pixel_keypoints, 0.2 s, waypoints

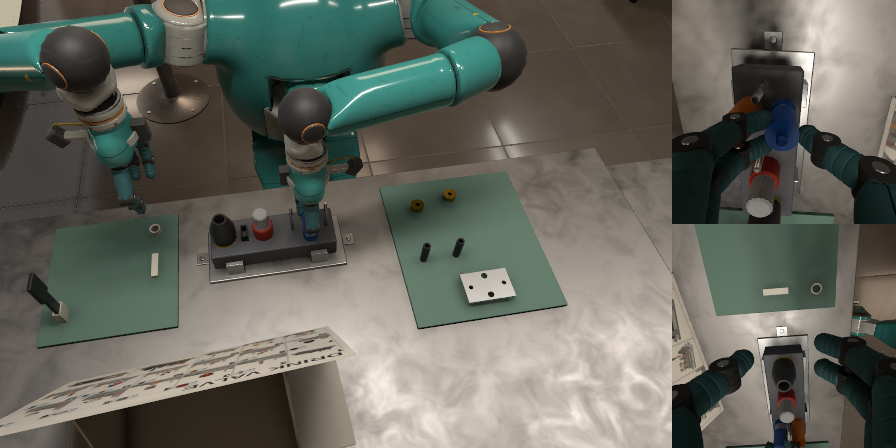R -296 -55 785, 0 57 82, -14 -82 56, 48, tips 0 -33 146, 12 32 146, -12 32 147. L -45 -12 871, -2 55 84, 16 83 -54, 19, tips 0 19 145, 12 -18 147, -12 -16 147. Base. Camera 821, 1 -57 -82

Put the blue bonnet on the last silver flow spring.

R277360500303473498306417502t500500500i500499500m500500500 L471421501473497505472480496t500496499i500503499m500503499 B500500500
